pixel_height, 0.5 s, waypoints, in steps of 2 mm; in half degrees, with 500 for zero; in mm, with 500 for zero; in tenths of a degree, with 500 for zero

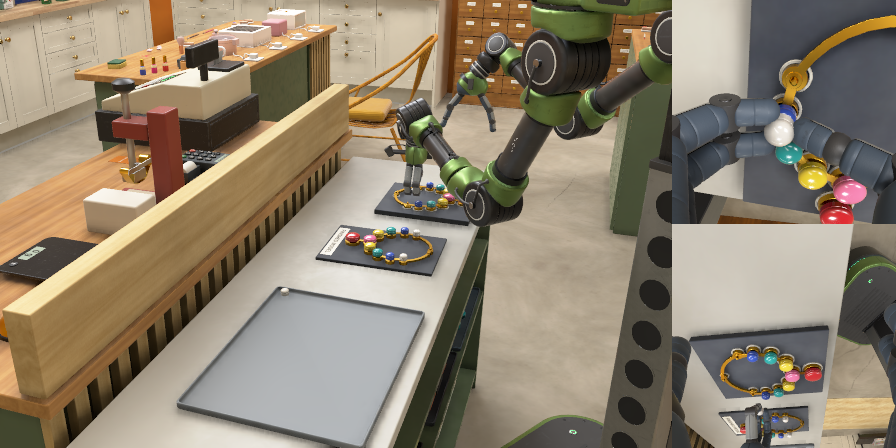R 391 616 2106, -8 97 -25, 95 0 -32, 126, tips 0 -75 146, 12 74 147, -12 74 147. L 210 728 1830, -3 100 -8, 28 9 96, 7, tips 0 13 129, 12 -11 131, -12 -12 131. Base. Camera 1608, 0 41 91, 100 0 0

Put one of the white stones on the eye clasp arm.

R467124496500500500500 L418179439501525500493t500497498i500503499m500503498 B500500500
